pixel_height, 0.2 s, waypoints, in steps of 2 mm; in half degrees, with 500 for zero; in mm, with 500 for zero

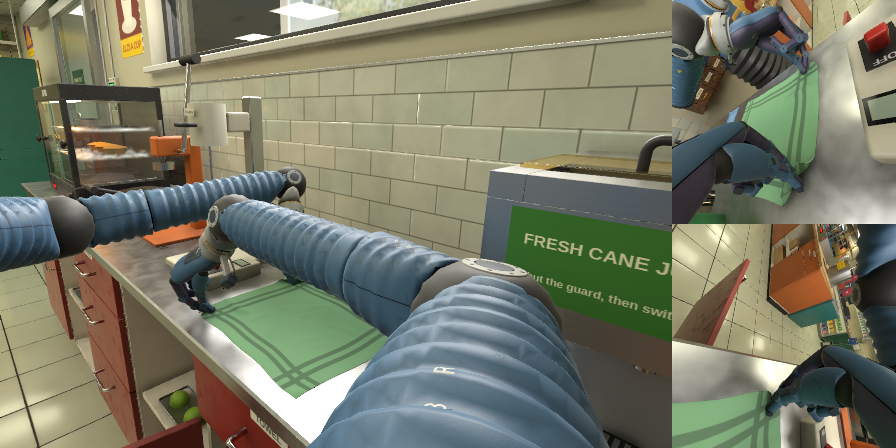R -264 387 725, 5 92 38, -100 5 -1, 0, tips 14 33 144, 15 45 140, 6 37 77, -9 34 60. L -99 387 873, 17 98 3, 5 -4 100, 0, tips 16 -32 144, 15 -49 141, 6 -36 76, -9 -33 65. Camera 1301, 0 27 96, 100 -1 0

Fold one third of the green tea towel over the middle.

R206308456500500500500t504541491i506470481m501500496r499500498 L292279456500500500500t503458491i506532481m501500496r500499497
